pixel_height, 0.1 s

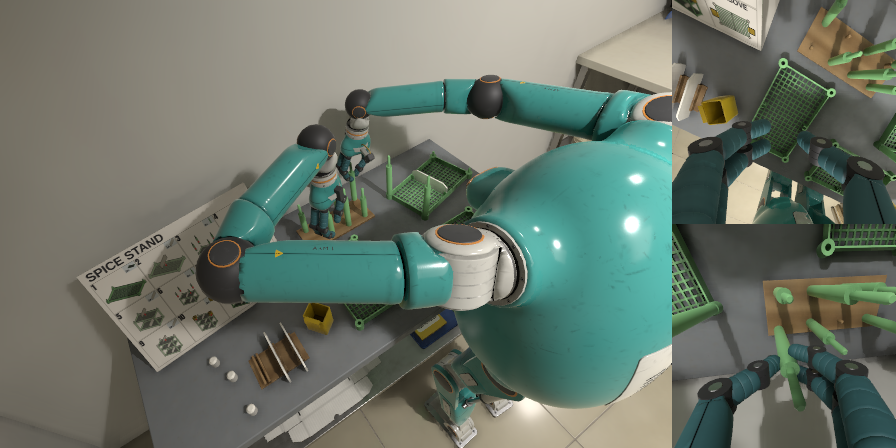R -43 748 832, -16 99 2, -84 -12 -53, 5, tips 0 -11 144, 12 12 146, -12 11 146. L -91 663 568, 0 100 0, 52 1 86, 26, tips 0 22 145, 12 -21 147, -12 -21 147. Base. Camera 883, -9 76 65, 99 12 0

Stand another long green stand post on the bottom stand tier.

R359164150500500500495t500527484i500477488m500479489 L331223220500500500499t500500500i500500500m500500500 B500500500
